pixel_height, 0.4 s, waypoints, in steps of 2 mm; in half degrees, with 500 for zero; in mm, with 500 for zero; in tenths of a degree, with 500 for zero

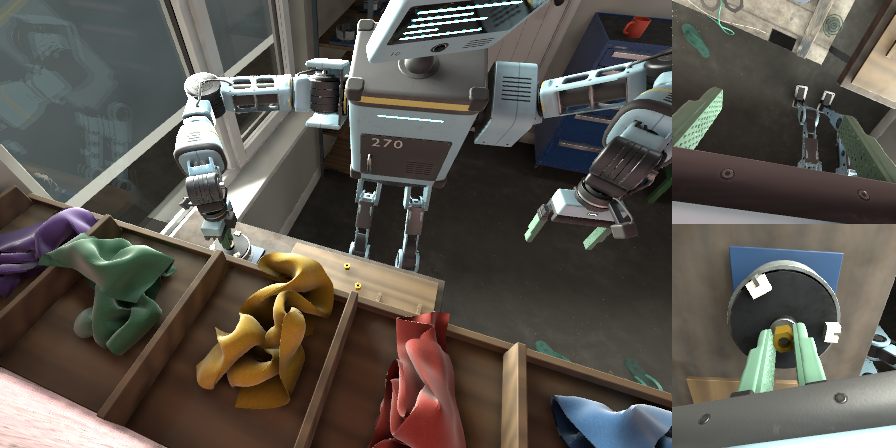R -320 753 574, 0 100 0, 6 0 100, 18. L 477 563 430, 0 100 0, -98 0 18, 110. Base. Camera 1685, -1 76 65, 100 1 0

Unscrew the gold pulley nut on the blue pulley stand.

R226240466500396500494 L559238561 B500500500
